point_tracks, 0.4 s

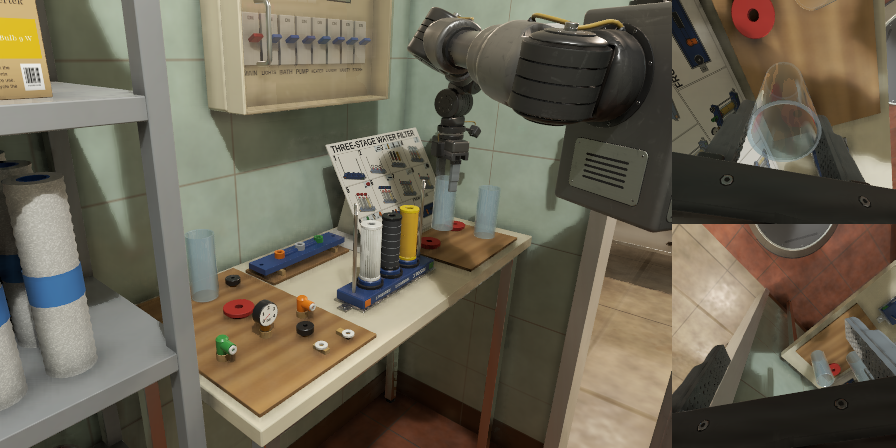R 577 -268 932, -1 94 34, -95 10 -30, 110. L 290 -105 1261, -1 94 34, 30 33 -90, 56. Base. Camera 481, 1 -94 -34
0: (646.4, 18.1, 0.891)
1: (657.2, 84.8, 0.951)
2: (606.0, 85.5, 0.912)
10: (449.4, 137.2, 1.220)
11: (452.6, 186.7, 1.227)
12: (438.1, 179.3, 1.295)
base: (0.000, 0.000, 0.000)

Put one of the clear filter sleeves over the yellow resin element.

0: (646.0, 17.9, 0.890)
1: (657.0, 84.6, 0.950)
2: (605.7, 85.4, 0.911)
10: (449.1, 120.7, 1.127)
11: (452.0, 173.9, 1.137)
12: (437.8, 167.5, 1.199)
